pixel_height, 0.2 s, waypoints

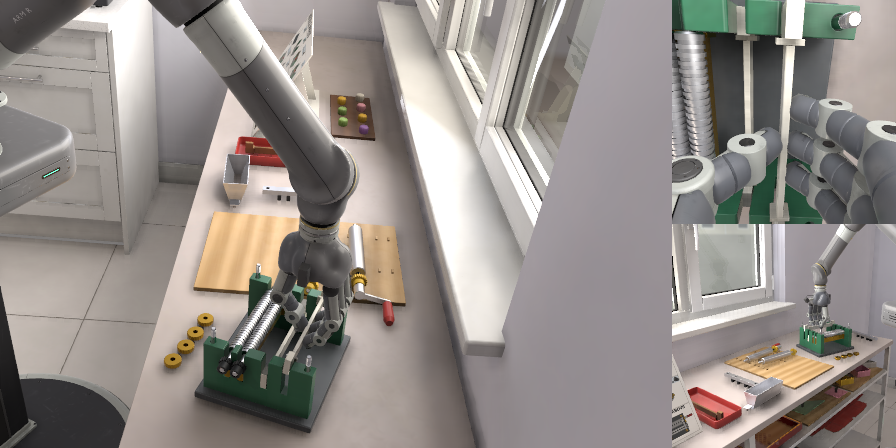R 32 735 838, 0 100 0, 96 0 -29, 1, tips 0 -13 176, 30 11 178, 0 11 178, -30 11 178. Base. Camera 858, 6 54 84, 99 -10 0

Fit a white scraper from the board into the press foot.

R308324117500500500499t500513494i500494497m500493497r500493497
